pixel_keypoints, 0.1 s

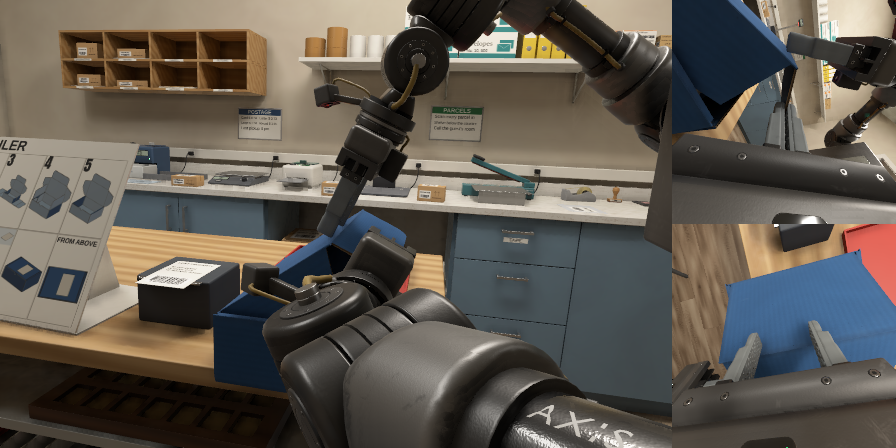R -1 -5 577, -43 86 27, 21 -19 96, 60. L 43 46 492, 22 -18 96, 46 -85 -27, 2. Base. Camera 298, 4 -98 -20

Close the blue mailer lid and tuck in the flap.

R541365500491503500504485500 L515631505539561505530579503 B500500500
